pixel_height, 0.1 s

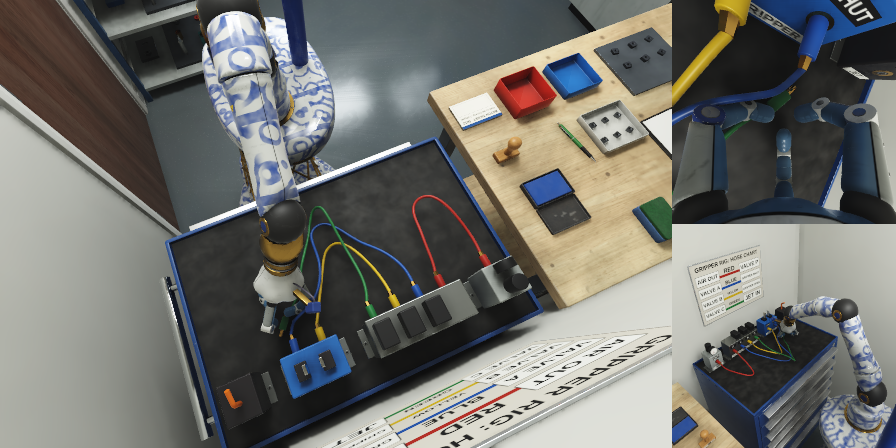R -127 767 89, -15 85 -50, -95 -27 -19, 26, tips 0 -21 132, 18 10 132, -19 11 132. Base. Camera 786, -1 94 35, 100 1 0

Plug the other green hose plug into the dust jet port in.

R278316017500500500501t500499500i500500500m500500500 B500500500
